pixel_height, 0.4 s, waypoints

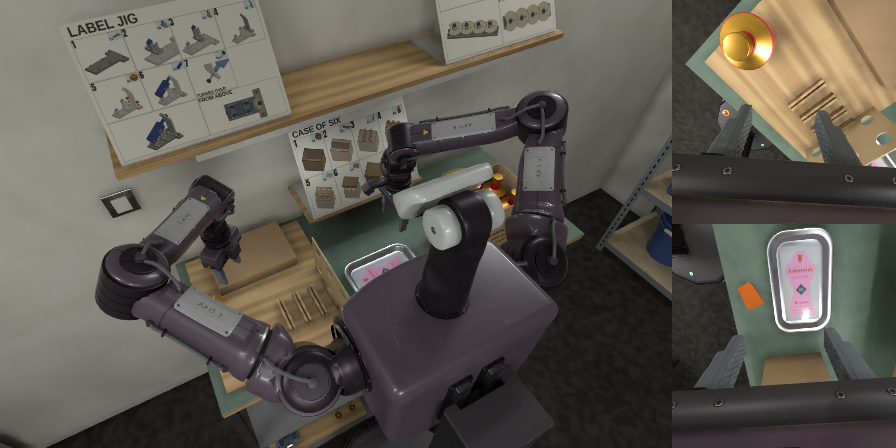R 129 882 806, 0 100 0, -45 0 89, 76. L -312 885 640, 0 100 1, 32 -1 95, 61. Base. Camera 1214, -3 75 67, 100 4 0

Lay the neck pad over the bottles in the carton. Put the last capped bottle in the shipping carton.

R393216331500500500500 L229268329499499501500 B501556500
